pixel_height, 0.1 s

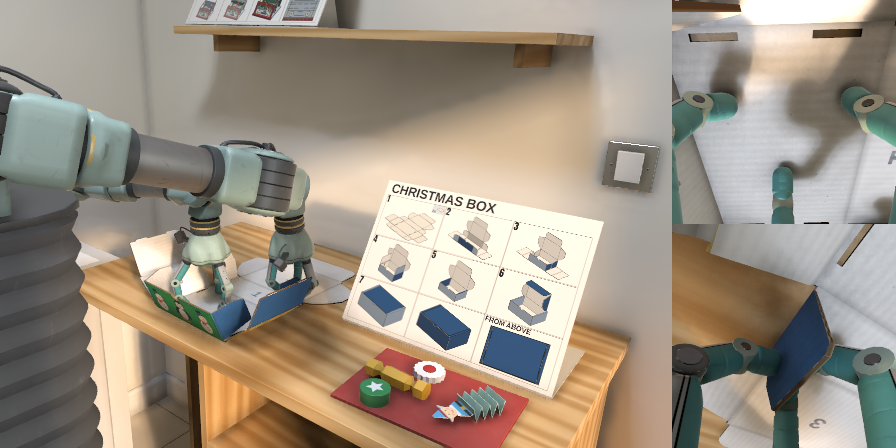R -70 509 1093, 7 99 9, -77 0 64, 0, tips 0 -10 132, 6 5 132, -5 5 132. L -250 524 1088, 0 100 0, 20 0 98, 81, tips 0 54 146, 40 -23 145, -38 -24 145. Base. Camera 540, 1 31 95, 100 -3 0

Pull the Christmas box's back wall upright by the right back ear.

R294292034502500498518t500519484i477485473m523484472 L206304004500500501511t500499501i507496502m492497502 B500500500
